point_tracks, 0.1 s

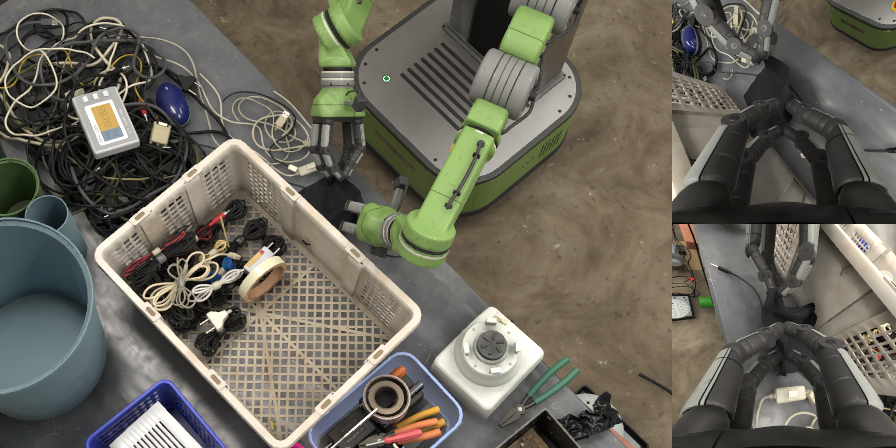R 3 -95 1938, 0 99 13, -86 6 -50, 0, tips 18 -5 147, 18 5 148, -18 7 149, -18 -7 149. L 34 -7 1899, -42 -12 90, 85 29 43, 0, tips 18 8 148, 18 -7 148, -18 -5 149, -18 5 149. Camera 1795, 1 -41 -91
0: (336.6, 103.0, 1.922)
1: (341.3, 170.0, 1.943)
2: (331.8, 170.4, 1.933)
3: (0.018, -0.005, 0.147)
4: (0.018, 0.005, 0.148)
5: (-0.018, 0.007, 0.149)
6: (-0.018, -0.007, 0.149)
10: (385.8, 227.3, 1.791)
11: (359.2, 220.6, 1.904)
12: (349.7, 217.3, 1.895)
13: (0.018, 0.008, 0.148)
14: (0.018, -0.007, 0.148)
15: (-0.018, -0.005, 0.149)
16: (-0.018, 0.005, 0.149)

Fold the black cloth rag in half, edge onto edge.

0: (334.6, 99.3, 1.909)
1: (339.4, 166.8, 1.929)
2: (329.7, 167.2, 1.919)
3: (0.018, 0.011, 0.139)
4: (0.018, -0.021, 0.134)
5: (-0.018, -0.020, 0.135)
6: (-0.018, 0.021, 0.134)
10: (386.2, 221.7, 1.780)
11: (357.3, 217.1, 1.891)
12: (347.7, 213.3, 1.882)
13: (0.018, -0.004, 0.143)
14: (0.018, 0.008, 0.141)
15: (-0.018, 0.011, 0.140)
16: (-0.018, -0.011, 0.140)
